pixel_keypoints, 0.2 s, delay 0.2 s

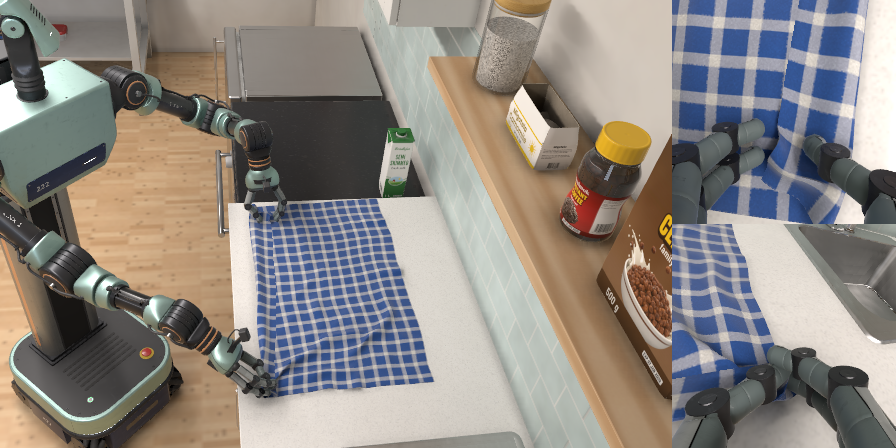R -149 350 1449, 76 63 19, -11 40 -91, 0, tips 0 -3 145, 12 -4 145, -12 6 148. L -190 -22 1854, 9 89 45, -97 18 -16, 29, tips 0 23 146, 12 -23 147, -12 -23 147. Camera 2194, 9 -73 -68

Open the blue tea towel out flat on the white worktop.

R388690500t500531479i500481487m500471483 L422429499424489500436485499t500492500i500508500m500508500
